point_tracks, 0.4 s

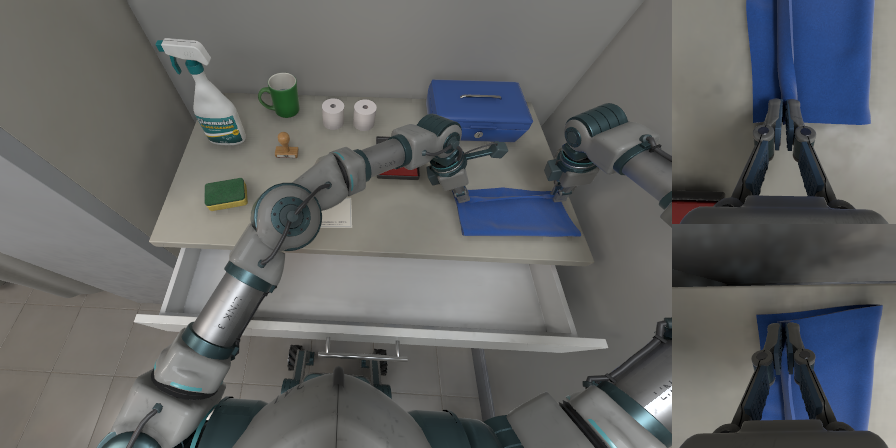R 535 -71 682, 36 45 82, -3 88 -47, 3. L 304 -70 684, 54 42 73, -4 88 -48, 3. Base. Camera 1505, 0 -47 -88
0: (575.0, 162.1, 0.584)
1: (556.8, 189.2, 0.688)
2: (560.1, 197.4, 0.677)
10: (448.9, 165.5, 0.596)
11: (462.3, 197.8, 0.678)
12: (460.6, 189.9, 0.689)
base: (0.000, 0.000, 0.000)

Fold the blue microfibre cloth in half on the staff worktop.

0: (572.5, 163.4, 0.591)
1: (553.2, 187.0, 0.699)
2: (559.0, 201.4, 0.680)
10: (447.6, 166.6, 0.603)
11: (461.7, 201.7, 0.681)
12: (458.6, 187.2, 0.701)
